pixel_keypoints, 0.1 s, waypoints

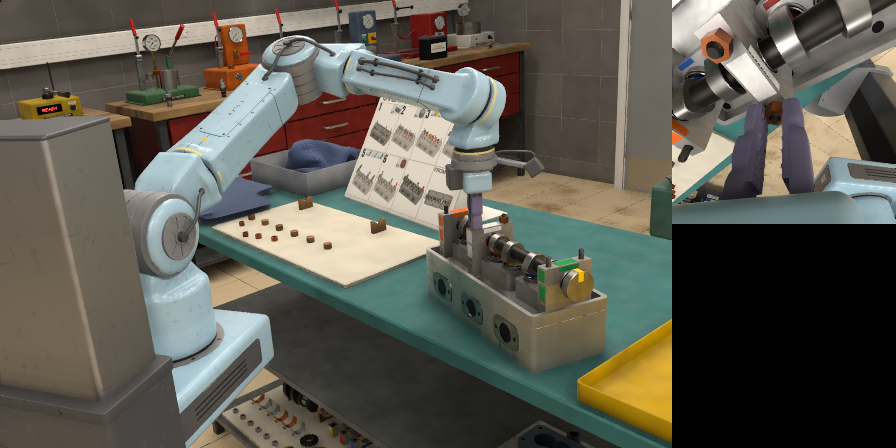R 225 -5 1120, 10 94 32, 3 32 -95, 12. Base. Camera 535, -9 -94 -32

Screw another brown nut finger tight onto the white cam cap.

R635383500637489494637496505
